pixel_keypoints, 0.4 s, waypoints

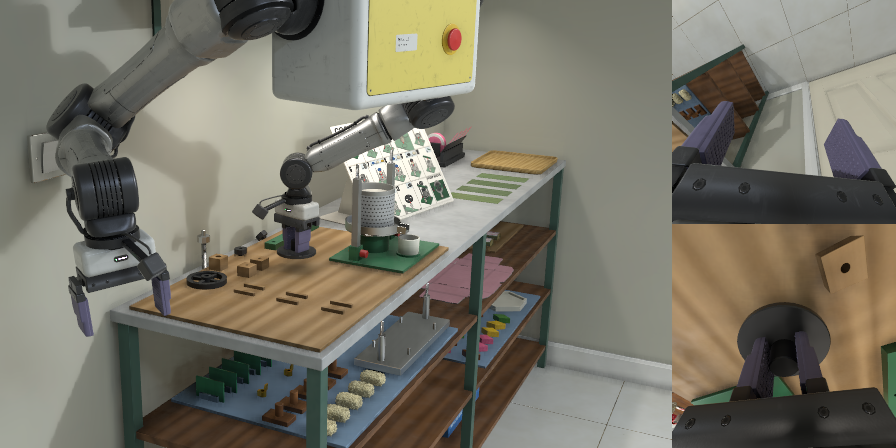R -91 47 1991, -2 96 28, -75 -20 63, 25. L -282 118 1155, 6 94 33, -86 22 -46, 94. Base. Camera 668, 2 -96 -28

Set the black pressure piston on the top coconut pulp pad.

R460451500466529501455524498 L276505500 B500500500
